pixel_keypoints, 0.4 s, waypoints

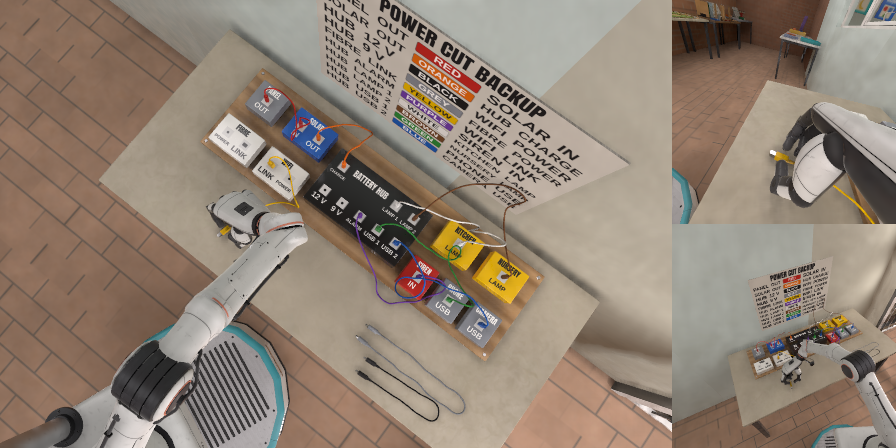R -295 20 1265, -31 35 88, -67 -74 6, 9, tips 25 45 155, 25 89 157, 9 61 106, -14 57 94, -30 56 85. Base. Camera 1277, 0 -15 -99

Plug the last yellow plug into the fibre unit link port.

R396484522395514520387500520t500500500i500500500m500500500r500500500l500500500 B500500500
